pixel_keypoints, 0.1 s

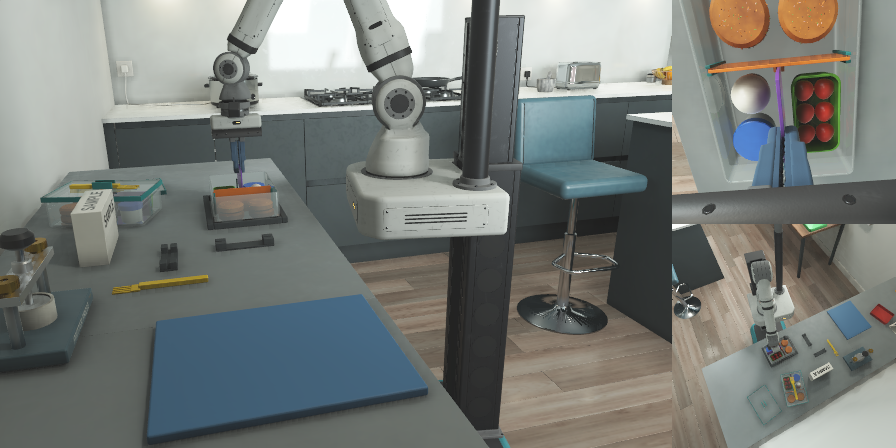R -226 -132 1322, 2 95 32, -97 9 -23, 2. Base. Camera 383, -2 -95 -32

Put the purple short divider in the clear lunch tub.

R399339501409416501397417500 B500500500
